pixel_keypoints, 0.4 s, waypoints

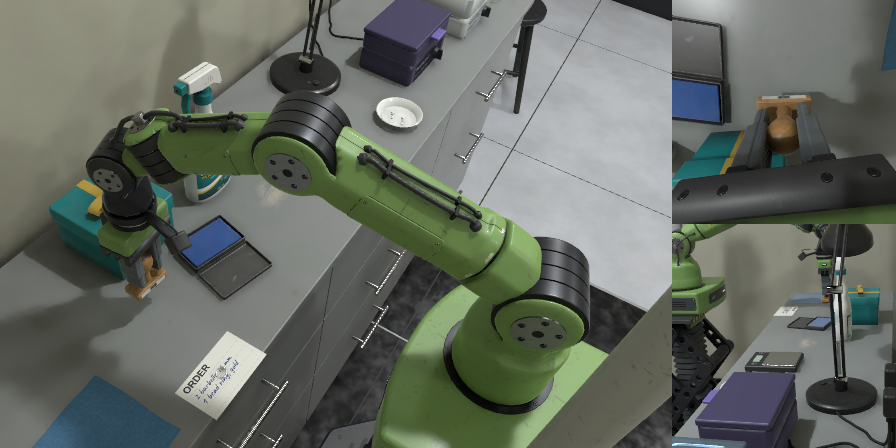R -291 69 921, -11 66 74, -41 65 -64, 29. Camera 855, 11 -66 -75

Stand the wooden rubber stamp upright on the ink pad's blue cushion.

R346426571356500553348511575
